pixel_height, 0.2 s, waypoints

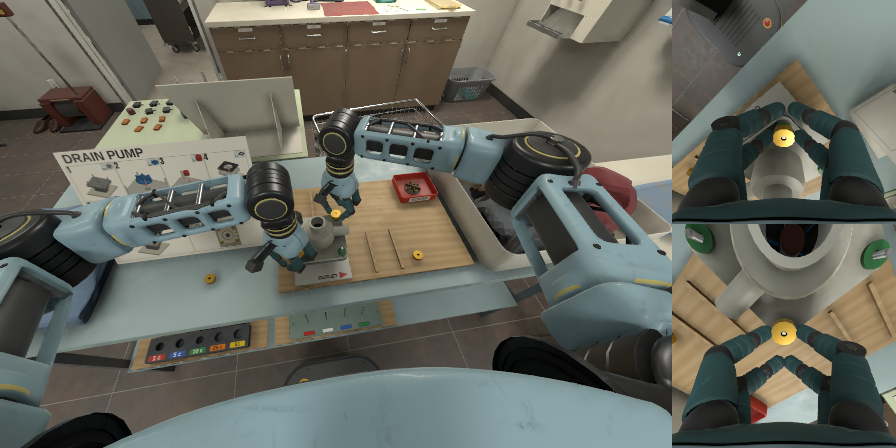R 9 463 380, 0 100 0, -85 0 52, 22, tips 18 -19 130, 19 19 131, -19 7 127, -19 -7 127. L -98 463 230, 0 100 0, -85 0 52, 2, tips 19 12 128, 19 -7 127, -19 -19 131, -19 19 131. Base. Head -9 54. Camera 581, 0 82 58, 100 0 0

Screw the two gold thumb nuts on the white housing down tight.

R338207118500500500506t500496500i500504500m500504500r500496500 L292259118500500500531t500514503i500481504m500493500r500507500 B500500500
